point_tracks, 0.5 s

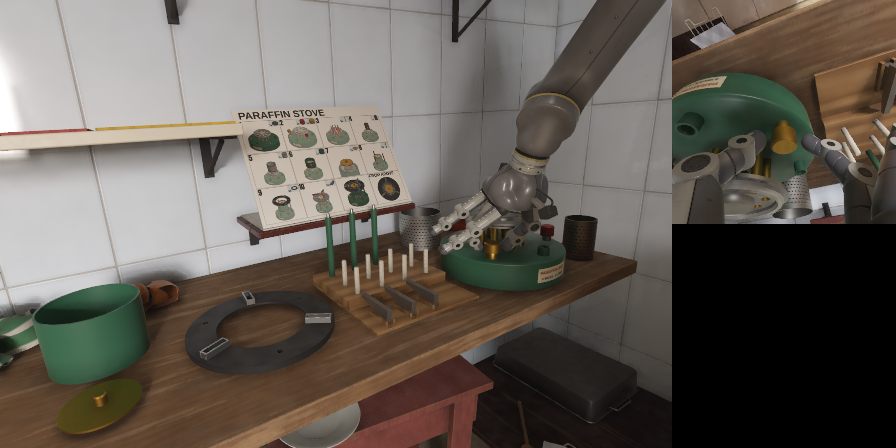R 330 38 777, -9 81 58, -99 0 -15, 42, tips 0 -34 176, 30 122 159, 0 31 178, -30 122 159. Base. Camera 355, -6 -97 -25
0: (513.8, 192.1, 0.707)
1: (506.3, 241.1, 0.782)
2: (479.0, 241.4, 0.772)
3: (0.000, -0.034, 0.176)
4: (0.030, 0.122, 0.159)
5: (0.000, 0.031, 0.178)
6: (-0.030, 0.122, 0.159)
base: (0.000, 0.000, 0.000)

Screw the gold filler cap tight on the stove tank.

0: (514.0, 192.2, 0.707)
1: (503.0, 241.2, 0.781)
2: (482.3, 241.4, 0.774)
3: (0.000, -0.029, 0.175)
4: (0.030, 0.124, 0.157)
5: (0.000, 0.025, 0.176)
6: (-0.030, 0.124, 0.157)
